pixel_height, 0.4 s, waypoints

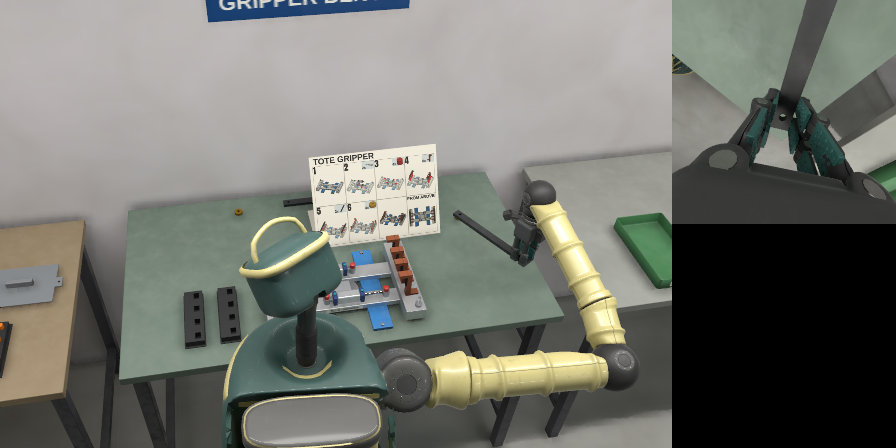R 571 1413 1389, 1 100 1, 76 -1 65, 24. Base. Camera 1568, 1 68 73, 100 -2 0

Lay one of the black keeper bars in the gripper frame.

R497247179499423500491 B500500500
